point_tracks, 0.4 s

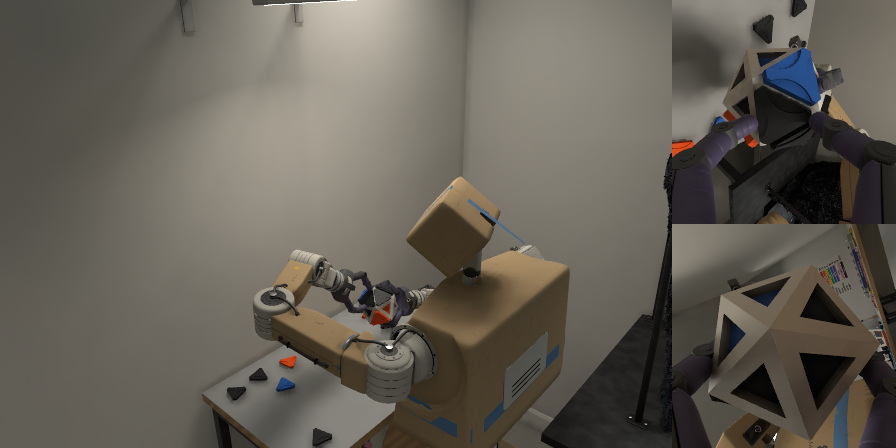R 130 243 1648, -75 -1 -66, 18 96 -22, 87, tips 0 -50 145, 0 53 146. L 87 212 1598, 60 37 71, 29 -93 23, 43, tips 0 29 146, 0 -30 147. Base. Camera 1020, -5 -92 -38
0: (404.6, 300.0, 1.727)
1: (374.5, 286.0, 1.660)
2: (381.5, 321.0, 1.637)
3: (0.000, -0.050, 0.145)
4: (0.000, 0.053, 0.146)
10: (340.5, 283.9, 1.512)
11: (367.8, 285.3, 1.605)
12: (361.8, 305.9, 1.591)
13: (0.000, 0.029, 0.146)
14: (0.000, -0.030, 0.147)
base: (0.000, 0.000, 0.000)

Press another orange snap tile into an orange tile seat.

0: (404.3, 299.9, 1.727)
1: (374.6, 288.6, 1.658)
2: (381.2, 318.7, 1.637)
3: (0.000, -0.025, 0.144)
4: (0.000, 0.001, 0.135)
10: (323.1, 285.9, 1.496)
11: (352.6, 286.5, 1.591)
12: (338.9, 313.0, 1.578)
13: (0.000, 0.042, 0.146)
14: (0.000, -0.041, 0.147)
